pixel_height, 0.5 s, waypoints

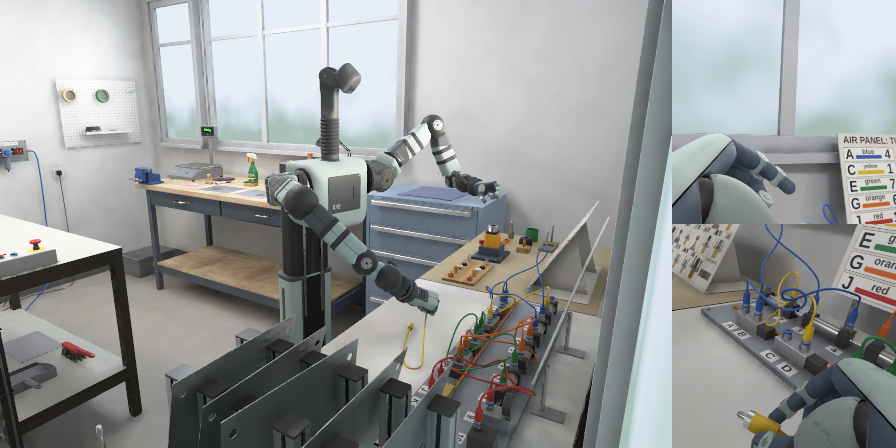R 250 561 1211, 14 79 60, 98 -1 -21, 3, tips 14 29 105, 13 52 106, 5 37 56, -8 35 50. L 522 313 1557, -20 41 -89, -81 45 39, 16, tips 13 -19 104, 13 -59 105, 6 -37 62, -8 -34 55. Base. Camera 632, 0 25 97, 100 1 0

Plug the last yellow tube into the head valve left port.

R433239251463501444497t500505499i501495499m500500500r500501499 L489197319500500500501t500500500i500500500m500500500r500500500 B500500500
